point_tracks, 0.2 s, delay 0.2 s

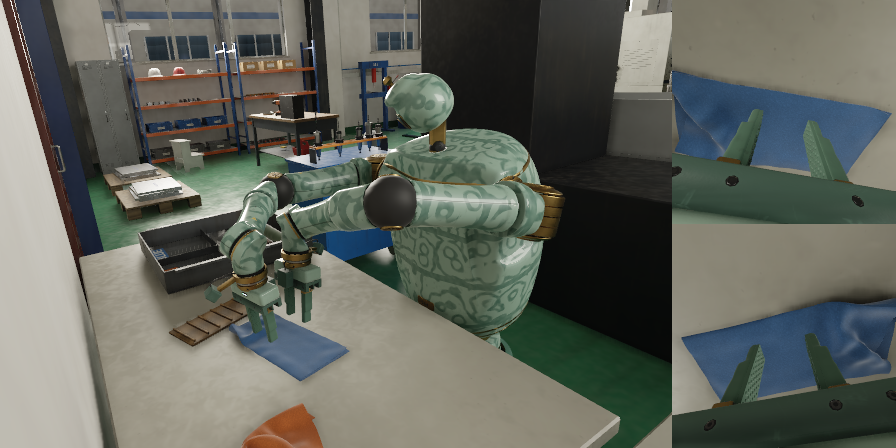R -154 231 954, 14 91 38, -71 -18 68, 45. L -87 204 1018, 1 97 25, 71 18 -68, 45. Base. Camera 570, -7 -94 -32
0: (251.8, 282.0, 0.908)
1: (272.6, 335.3, 0.932)
2: (254.6, 324.9, 0.976)
10: (296.0, 262.5, 0.988)
11: (306.7, 316.2, 0.996)
12: (288.5, 307.4, 1.040)
base: (0.000, 0.000, 0.000)

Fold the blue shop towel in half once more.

0: (254.3, 294.8, 0.921)
1: (274.7, 347.0, 0.945)
2: (257.1, 336.2, 0.990)
10: (297.7, 275.1, 0.999)
11: (307.9, 328.1, 1.008)
12: (289.9, 318.7, 1.052)
